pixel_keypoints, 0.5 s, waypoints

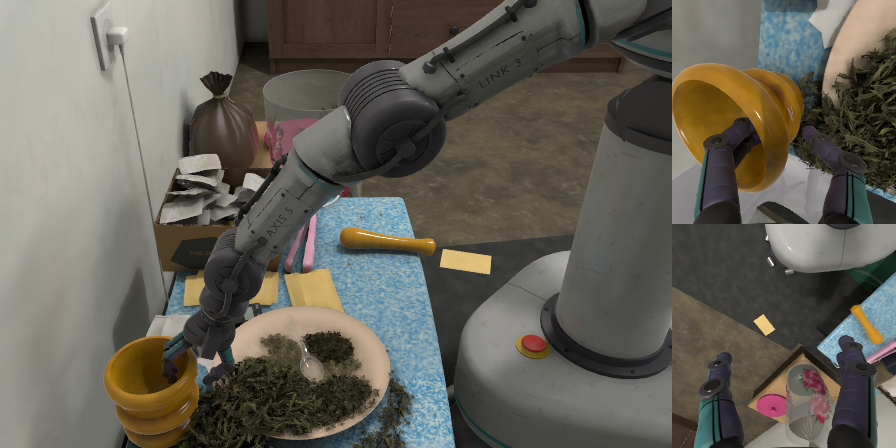R 331 -261 1029, 0 83 56, -69 40 -60, 83, tips 0 -50 96, 8 49 97, -8 49 97. L -170 178 754, -39 79 48, 91 27 31, 30, tips 0 21 96, 8 -20 97, -8 -20 97. Camera 643, 0 -83 -56

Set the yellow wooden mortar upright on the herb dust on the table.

L387617502375732501337721503t500497500i500503500m500503500
